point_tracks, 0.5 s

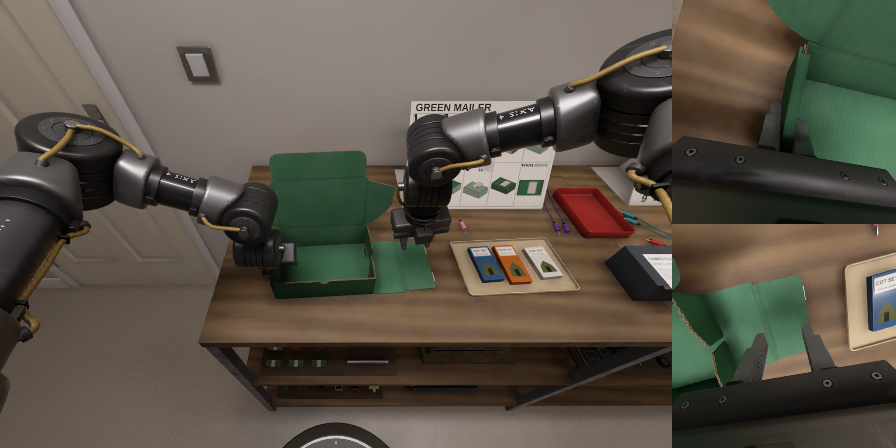R 184 44 668, 14 52 84, 99 -13 -8, 43. L -143 88 719, -2 22 98, 100 -4 3, 9. Base. Head 0 49. Camera 627, 0 -66 -75
0: (419.8, 213.4, 0.567)
1: (400.6, 243.6, 0.671)
2: (428.0, 240.2, 0.665)
10: (267.7, 252.7, 0.602)
11: (283.7, 257.9, 0.719)
12: (271.9, 258.5, 0.718)
base: (0.000, 0.000, 0.000)
head: (0.002, 0.849)

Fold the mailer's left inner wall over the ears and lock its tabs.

0: (445.1, 222.7, 0.620)
1: (425.9, 253.1, 0.718)
2: (451.7, 249.6, 0.711)
10: (258.6, 256.4, 0.609)
11: (275.9, 260.1, 0.727)
12: (264.4, 260.6, 0.726)
